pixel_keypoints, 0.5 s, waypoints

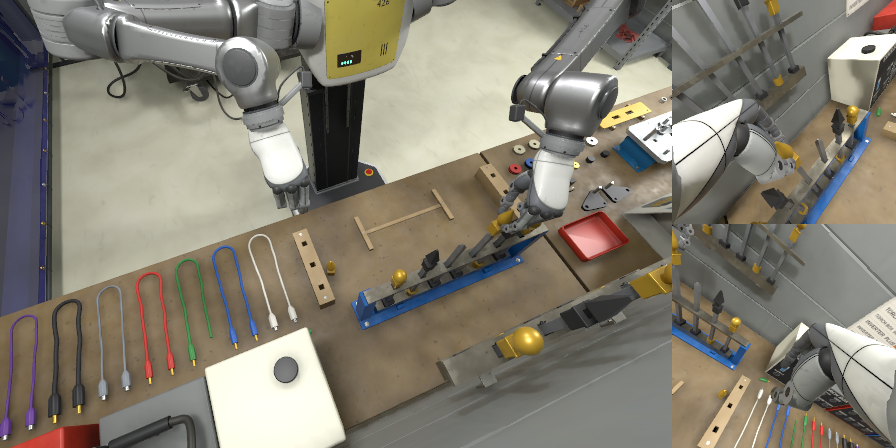R -74 -51 622, 0 47 88, 37 82 -44, 20, tips 14 25 134, 16 77 135, 7 47 80, -11 43 71. L 331 -11 649, -20 46 86, 3 -88 48, 10, tips 16 -33 133, 16 -69 135, 7 -48 67, -11 -46 60. Base. Camera 1727, 0 -47 -88

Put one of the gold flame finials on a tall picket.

R452396500457448498463469502t500500500i500500500m500500500r500500500 L708443514663486510665499518t499490498i502510497m500500500r500501501 B500500500
